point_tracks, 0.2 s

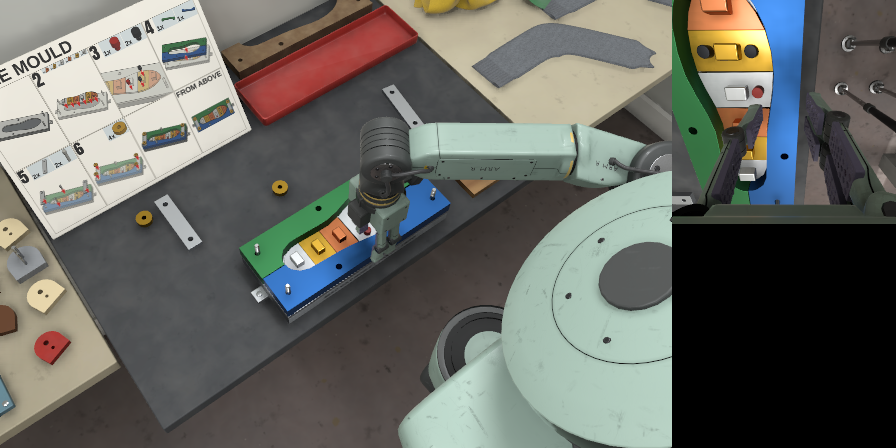R 61 21 1092, -2 49 87, 59 71 -38, 44. Base. Camera 1038, 2 -50 -87
0: (377.3, 198.6, 0.987)
1: (360.1, 222.2, 1.104)
2: (383.8, 249.8, 1.080)
base: (0.000, 0.000, 0.000)

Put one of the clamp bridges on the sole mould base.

0: (380.4, 179.1, 0.971)
1: (360.6, 205.1, 1.088)
2: (388.5, 232.9, 1.063)
